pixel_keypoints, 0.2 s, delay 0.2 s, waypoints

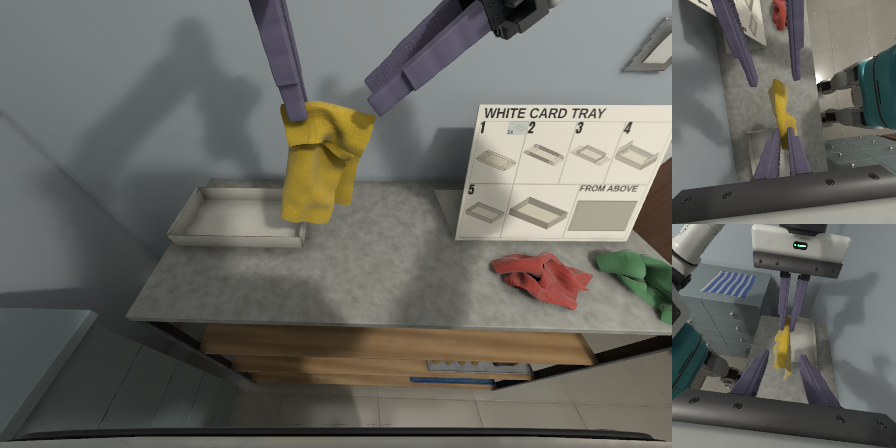R 53 -164 283, -73 44 52, 3 -75 67, 55. L -50 -153 300, 16 65 75, -2 76 -65, 13. Base. Head 0 49. Camera 1353, 0 -66 -75

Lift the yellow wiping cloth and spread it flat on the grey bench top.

R705143466590296441575263463 L423131496459330506463316493 B500500500 E501500
